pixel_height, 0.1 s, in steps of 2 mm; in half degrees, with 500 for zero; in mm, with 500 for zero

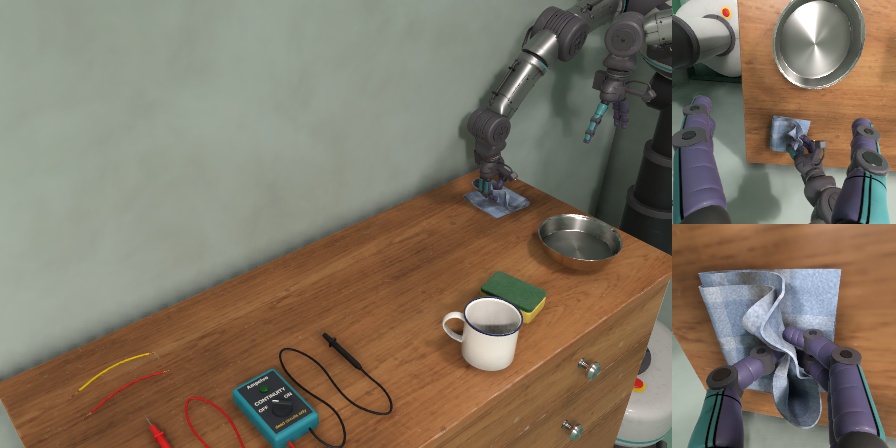R 325 750 1231, 21 97 15, -79 26 -56, 0, tips 0 -4 94, 8 5 95, -8 5 95. L 474 547 1117, 0 100 0, -79 0 -62, 83, tips 0 50 96, 8 -50 97, -8 -50 97. Camera 1559, 0 56 83, 100 0 0

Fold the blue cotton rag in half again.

R491195403496499505500t500501500i500499500m500499500 L604129506t500499500i500500500m500501500
